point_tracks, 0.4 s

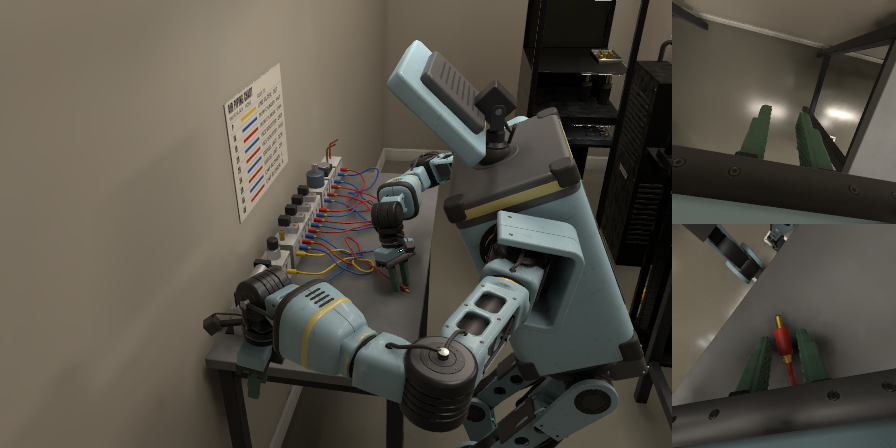R 182 169 1546, 21 94 28, -76 34 -55, 28. L -141 289 1001, -13 85 51, 22 -48 85, 28. Base. Camera 916, -4 -88 -48
0: (392.4, 243.8, 1.512)
1: (406.2, 280.2, 1.559)
2: (394.1, 287.1, 1.532)
10: (260.6, 333.4, 0.939)
11: (261.1, 373.5, 1.021)
12: (252.0, 392.9, 0.980)
base: (0.000, 0.000, 0.000)

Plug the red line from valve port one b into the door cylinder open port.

0: (392.4, 244.9, 1.514)
1: (402.7, 283.3, 1.553)
2: (397.7, 286.1, 1.542)
10: (260.7, 333.3, 0.940)
11: (261.2, 373.4, 1.022)
12: (252.1, 392.8, 0.981)
